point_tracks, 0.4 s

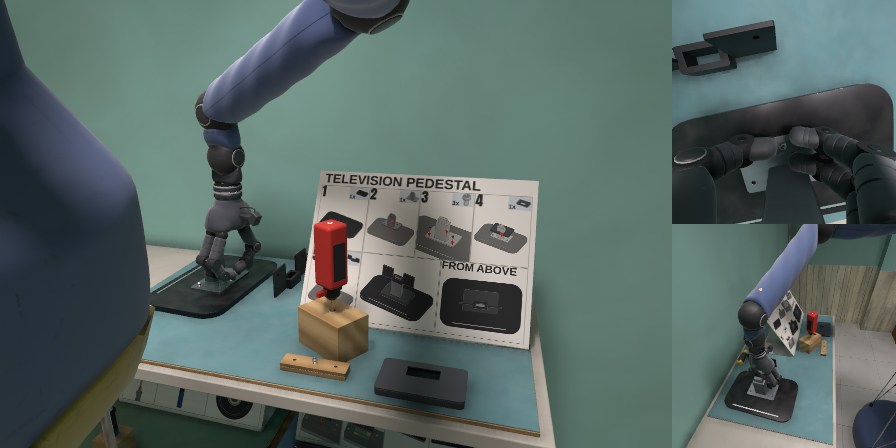R -230 114 1100, -1 96 27, -58 21 -78, 12, tips 0 -19 158, 15 15 159, -15 16 160. Base. Camera 1290, -1 -96 -29
0: (228.6, 222.2, 1.068)
1: (236.7, 272.3, 1.112)
2: (226.0, 276.5, 1.087)
3: (0.000, -0.019, 0.158)
4: (0.015, 0.015, 0.159)
5: (-0.015, 0.016, 0.160)
base: (0.000, 0.000, 0.000)

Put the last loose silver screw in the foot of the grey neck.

0: (228.4, 221.6, 1.067)
1: (237.0, 271.6, 1.113)
2: (225.1, 276.2, 1.085)
3: (0.000, -0.020, 0.158)
4: (0.015, 0.018, 0.160)
5: (-0.015, 0.019, 0.160)
